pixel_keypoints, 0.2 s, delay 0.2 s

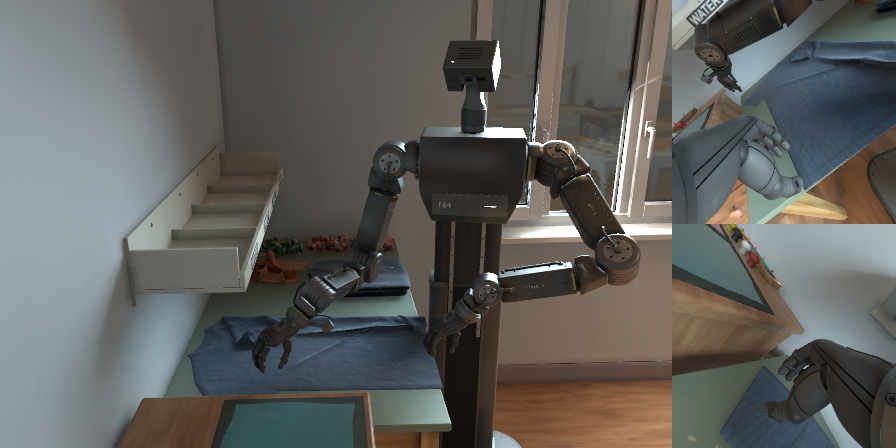R -153 338 1414, -21 94 26, -82 -2 -57, 37, tips 12 15 104, 17 64 106, 3 64 105, -10 64 102, -23 66 92. L 267 314 1493, 1 92 39, 100 -1 -2, 36, tips 13 -15 104, 18 -64 106, 3 -64 105, -11 -64 102, -23 -66 91. Base. Camera 867, -2 -95 -31

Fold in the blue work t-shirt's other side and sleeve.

R439645500440711497423715502t501511498i500493499m500497500r500497500l500496500 L606622501612685500594685500t501490499i500506499m500503500r500504500l500504500 B500500500
